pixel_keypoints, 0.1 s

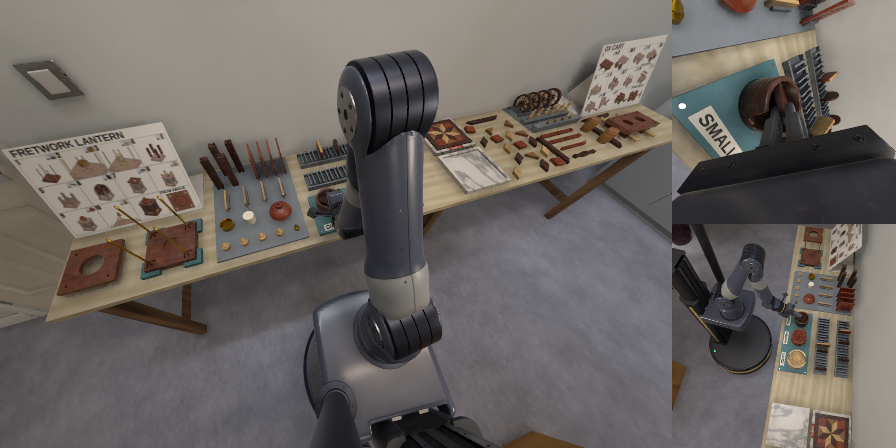R -21 -80 770, -26 -36 89, -17 -89 -41, 8. Base. Head -12 57. Camera 1486, 0 -54 -84

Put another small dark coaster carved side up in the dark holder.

R503481508494469504492461509 B500500500
